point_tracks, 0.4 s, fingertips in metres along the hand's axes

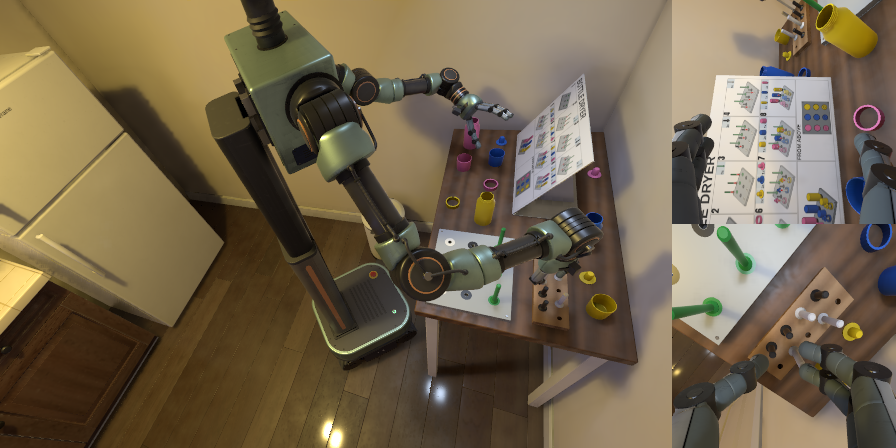R 539 129 827, 33 49 81, 85 -53 -2, 27, tips 0 -23 146, 12 22 146, -12 21 147. L 521 -313 1098, 57 79 -21, -25 42 87, 126, tips 0 75 145, 12 -74 147, -12 -74 147. Base. Camera 994, -23 -60 -77
0: (559.0, 254.3, 0.730)
1: (540.3, 278.9, 0.827)
2: (556.3, 269.1, 0.827)
3 thumb: (0.000, -0.023, 0.146)
4 index: (0.012, 0.022, 0.146)
5 middle: (-0.012, 0.021, 0.147)
10: (466.7, 104.3, 1.124)
11: (476.7, 143.5, 1.162)
12: (505.7, 114.4, 1.034)
13 thumb: (0.000, 0.075, 0.145)
14 index: (0.012, -0.074, 0.147)
15 middle: (-0.012, -0.074, 0.147)
base: (0.000, 0.000, 0.000)

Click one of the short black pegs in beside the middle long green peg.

0: (563.5, 258.7, 0.751)
1: (544.7, 281.8, 0.848)
2: (562.5, 274.6, 0.843)
3 thumb: (0.000, -0.022, 0.146)
10: (466.7, 104.3, 1.124)
11: (476.7, 143.5, 1.162)
12: (505.6, 114.4, 1.034)
